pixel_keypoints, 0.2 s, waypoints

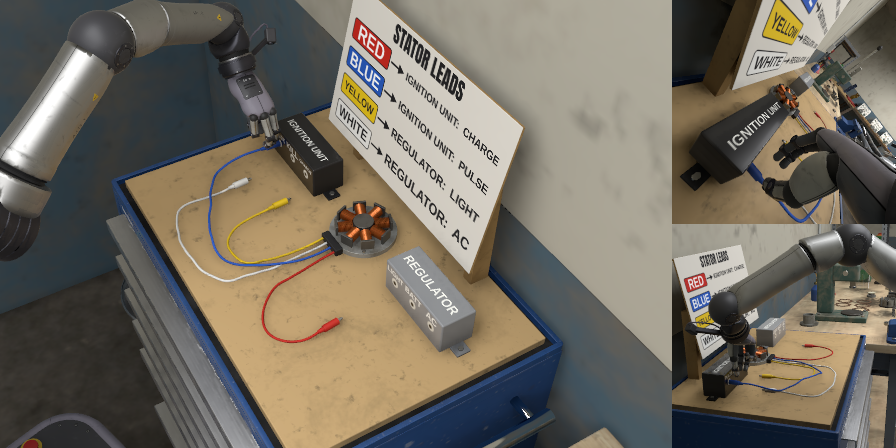R -124 -155 1561, 3 69 73, 49 62 -61, 22, tips 13 22 104, 20 57 106, 6 57 106, -8 34 55. Base. Camera 1067, 0 -70 -71

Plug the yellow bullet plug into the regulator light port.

R424298487425372486435389488t500500500i500500500m500500500r500501499 B500500500
